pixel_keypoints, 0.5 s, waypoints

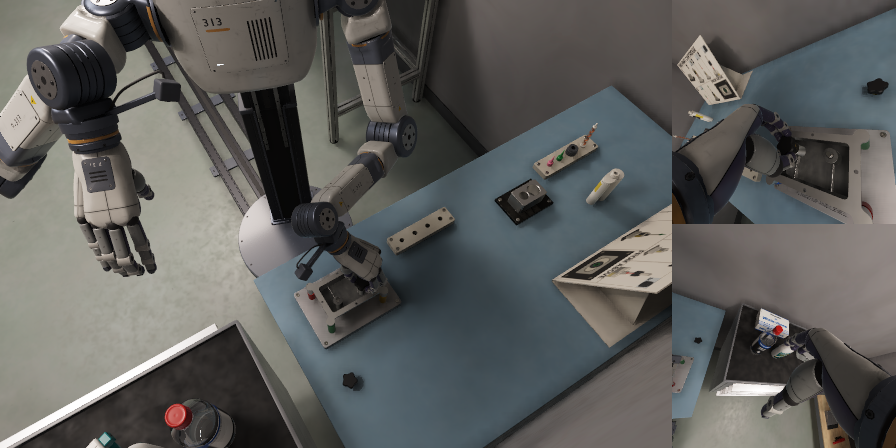R -266 7 695, 4 47 88, 15 87 -47, 96, tips 15 -12 123, 21 106 124, 4 106 125, -13 107 122, -28 104 102. L 57 130 1114, 4 47 88, -92 -33 22, 24, tips 16 -29 124, 24 -68 125, 6 -68 125, -10 -43 56, -22 -42 51. Base. Camera 1156, -4 -47 -88

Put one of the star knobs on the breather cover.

R274436500 L524553502518581501530588503t501480494i498510497m500510496r500500500l501501501 B500500500
